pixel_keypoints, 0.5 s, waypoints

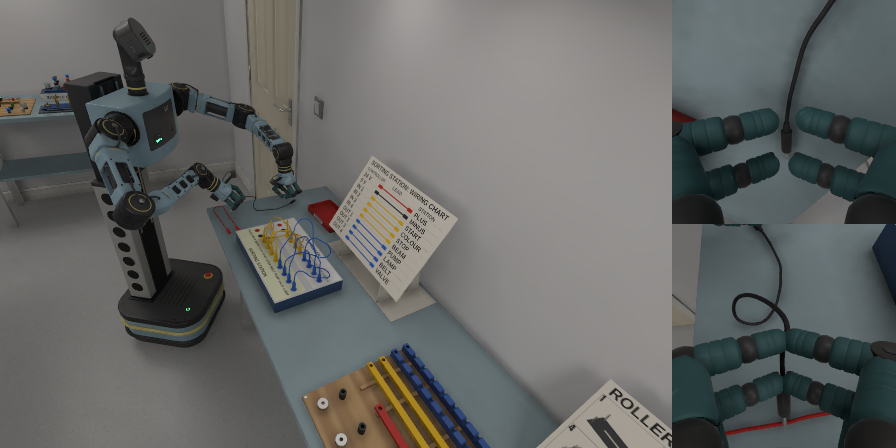R -381 -90 1441, 62 43 66, 38 56 -73, 0, tips 19 -5 109, 19 7 109, -19 5 110, -19 -7 109. L -214 -109 1552, 2 86 51, -83 -26 48, 9, tips 19 15 106, 19 -11 104, -19 -11 104, -19 11 104. Base. Camera 862, 9 -81 -58

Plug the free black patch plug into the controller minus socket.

R383445500407464500408468500t500506495i500490492m500490491r500510493 L449425500448462503456465499t500504502i500492505m500492505r500508505 B500500500
